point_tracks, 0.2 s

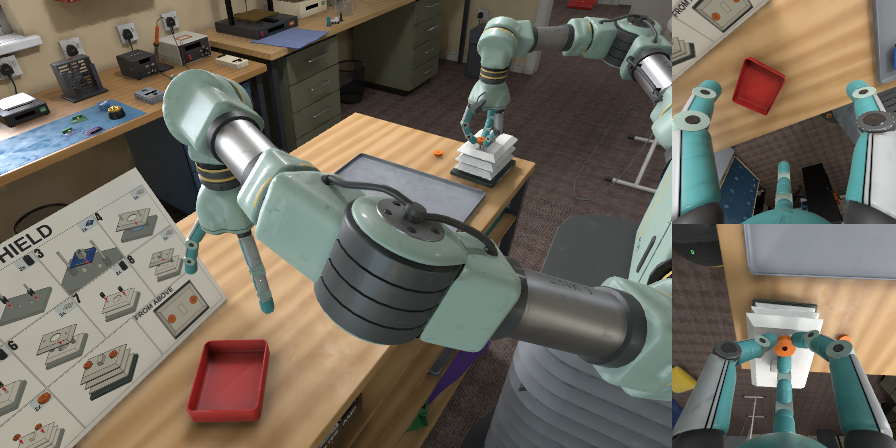R 367 -215 1104, 5 78 62, -43 -55 72, 20, tips 0 -17 147, 16 9 147, -15 9 147. L -128 60 632, 5 78 62, 54 -55 64, 142, tips 0 82 147, 71 -41 147, -71 -41 147. Base. Camera 655, -5 -78 -62
0: (489.3, 91.1, 1.029)
1: (486.5, 140.6, 1.089)
2: (476.0, 134.1, 1.118)
3: (0.000, -0.017, 0.147)
4: (0.016, 0.009, 0.147)
5: (-0.015, 0.009, 0.147)
10: (229.2, 196.4, 0.557)
11: (280.7, 233.1, 0.684)
12: (204.8, 302.0, 0.580)
13: (0.000, 0.082, 0.147)
14: (0.071, -0.041, 0.147)
15: (-0.071, -0.041, 0.147)
base: (0.000, 0.000, 0.000)

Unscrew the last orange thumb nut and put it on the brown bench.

0: (489.2, 91.2, 1.029)
1: (484.5, 139.4, 1.095)
2: (477.8, 135.3, 1.113)
3: (0.000, -0.010, 0.144)
4: (0.008, 0.004, 0.142)
5: (-0.007, 0.004, 0.143)
10: (229.1, 196.4, 0.557)
11: (280.5, 233.1, 0.684)
12: (204.7, 302.0, 0.580)
